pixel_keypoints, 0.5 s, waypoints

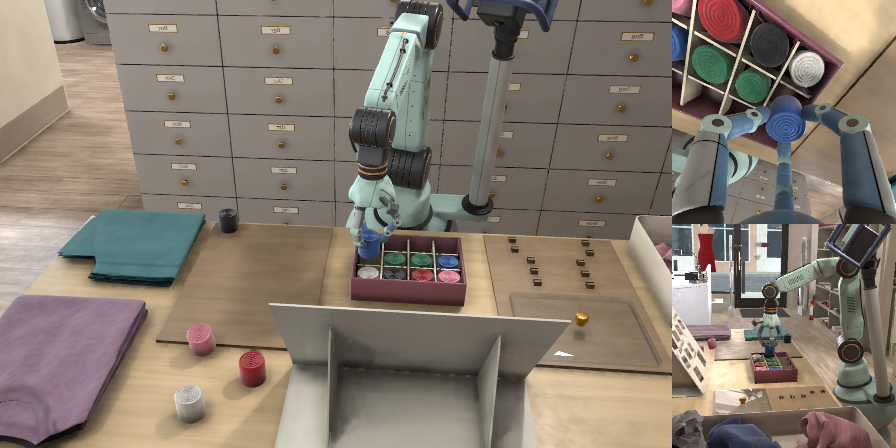R 75 26 1329, 1 85 52, -99 -5 9, 41, tips 0 -26 147, 26 16 146, -25 15 146. Base. Camera 822, -1 -85 -52

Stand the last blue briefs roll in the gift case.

R535462511544535511522533510t500509497i489493496m510494497
